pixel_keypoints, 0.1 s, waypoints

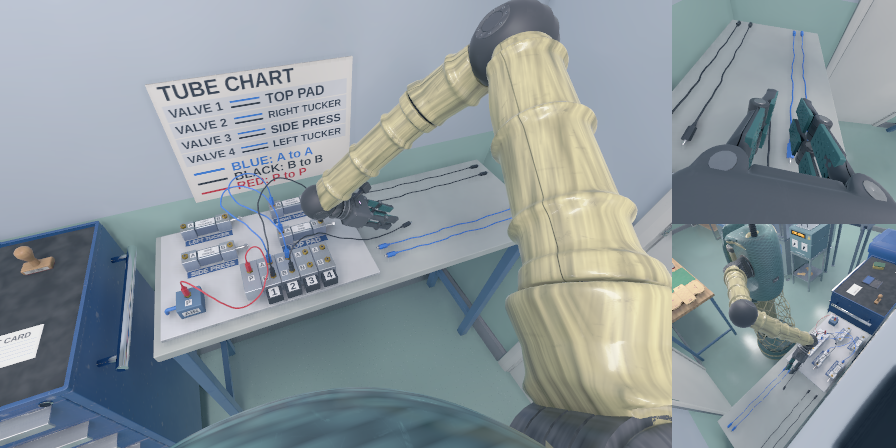R 142 -20 917, 81 14 57, 26 79 -56, 28. Base. Head -18 47. Camera 764, 0 -68 -73

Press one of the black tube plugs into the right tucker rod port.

R530484549555476550563493550 B501500500 E502500
